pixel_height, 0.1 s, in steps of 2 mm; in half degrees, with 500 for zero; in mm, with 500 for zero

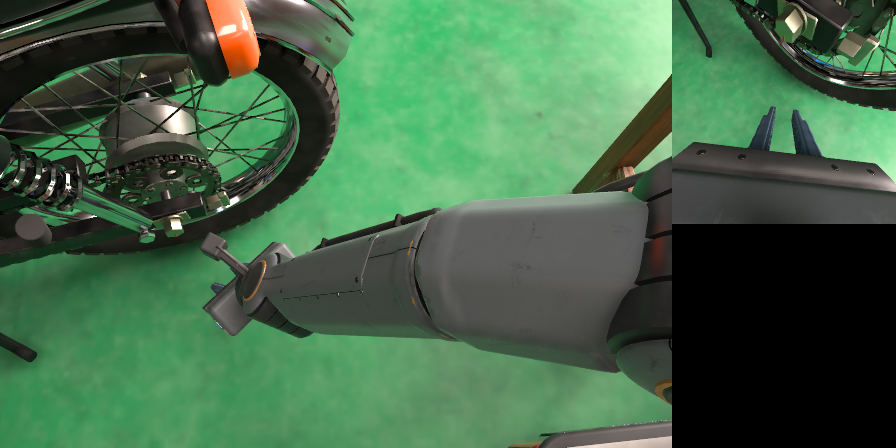R -194 779 233, -45 84 31, 67 9 74, 30. Camera 988, -3 92 39, 100 4 0

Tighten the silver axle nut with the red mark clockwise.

R224281108514491493500
